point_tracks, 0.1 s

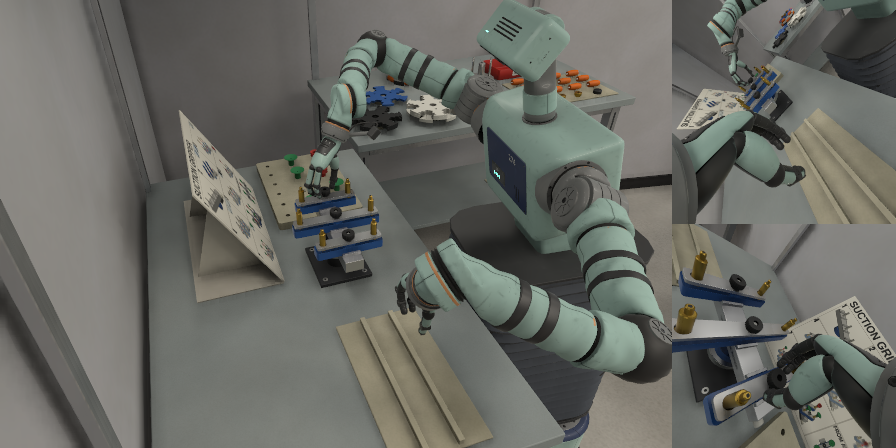R -25 -80 1171, 2 80 59, -67 45 -58, 33, tips 12 16 104, 18 62 106, 4 62 105. L 129 151 829, 2 81 58, 31 55 -78, 36, tips 13 -15 104, 18 -64 105, 3 -63 105. Base. Camera 750, -3 -81 -58
0: (321.9, 140.6, 1.100)
1: (331.9, 183.2, 1.187)
2: (315.8, 192.9, 1.156)
3: (0.012, 0.016, 0.104)
4: (0.018, 0.062, 0.106)
5: (0.004, 0.062, 0.105)
10: (420.3, 259.2, 0.759)
11: (422.5, 328.8, 0.808)
12: (407.7, 304.9, 0.851)
13: (0.013, -0.015, 0.104)
14: (0.018, -0.064, 0.105)
15: (0.003, -0.063, 0.105)
base: (0.000, 0.000, 0.000)

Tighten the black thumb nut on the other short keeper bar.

0: (321.0, 140.6, 1.101)
1: (327.5, 182.3, 1.191)
2: (319.2, 194.3, 1.151)
3: (0.013, 0.016, 0.104)
10: (420.1, 259.2, 0.759)
11: (422.5, 328.8, 0.808)
12: (407.6, 304.9, 0.851)
